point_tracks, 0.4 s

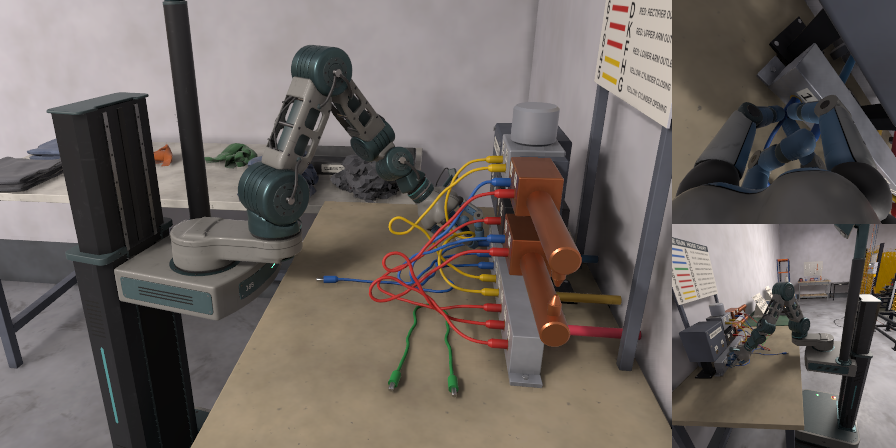R 320 40 1364, 72 67 18, -13 38 -92, 3, tips 0 -12 159, 19 0 156, 0 10 157, 23 0 98. Base. Camera 601, -2 -93 -38
0: (435.7, 205.2, 1.343)
1: (470.2, 237.9, 1.374)
2: (471.0, 241.8, 1.353)
3: (0.000, -0.012, 0.159)
4: (0.019, 0.000, 0.156)
5: (0.000, 0.010, 0.157)
6: (0.023, 0.000, 0.098)
base: (0.000, 0.000, 0.000)

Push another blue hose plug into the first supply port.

0: (434.9, 205.7, 1.342)
1: (468.8, 236.6, 1.385)
2: (470.4, 244.7, 1.342)
3: (0.000, -0.029, 0.157)
4: (0.032, 0.000, 0.155)
5: (0.000, 0.022, 0.155)
6: (0.023, 0.000, 0.099)
